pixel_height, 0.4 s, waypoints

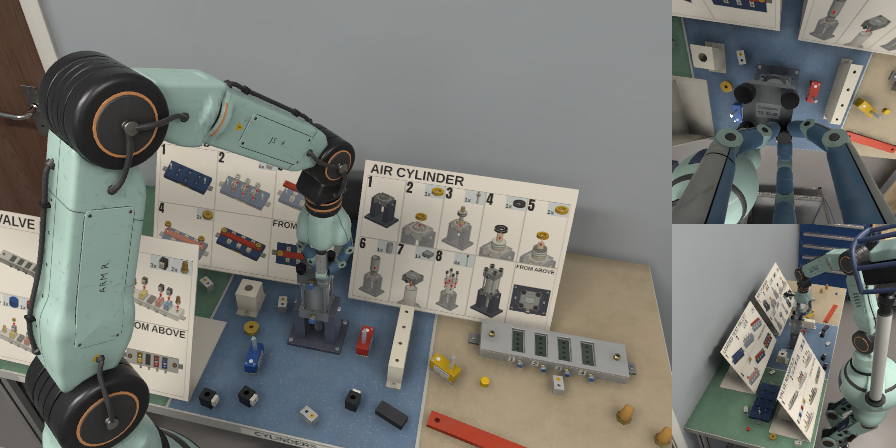R -21 764 725, 0 100 0, 81 0 -59, 11, tips 0 -14 146, 13 6 146, -11 8 146. Base. Camera 979, 0 67 74, 100 0 0

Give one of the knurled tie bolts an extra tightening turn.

R324270216500505500489t500505498i491497496m507494496 B500500500
